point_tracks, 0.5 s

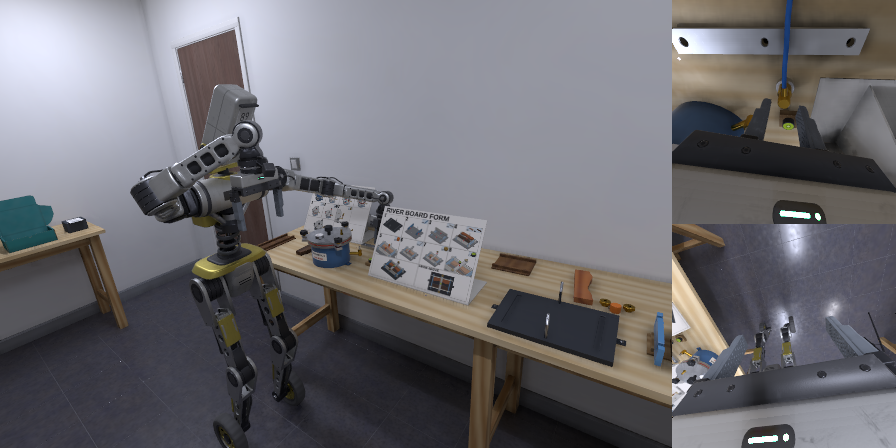R -188 -14 887, 8 94 33, -64 30 -71, 110. L 201 87 1606, -9 98 19, 60 21 -77, 36. Base. Camera 699, -9 -94 -33
0: (253.0, 170.7, 0.848)
1: (279.8, 210.4, 0.933)
2: (239.3, 225.5, 0.841)
10: (382.0, 216.2, 1.583)
11: (383.2, 243.4, 1.585)
12: (374.6, 240.3, 1.628)
base: (0.000, 0.000, 0.000)

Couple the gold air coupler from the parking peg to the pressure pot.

0: (252.8, 170.6, 0.847)
1: (279.7, 210.4, 0.933)
2: (239.1, 225.5, 0.841)
10: (381.9, 218.1, 1.585)
11: (383.0, 245.3, 1.587)
12: (374.7, 242.2, 1.629)
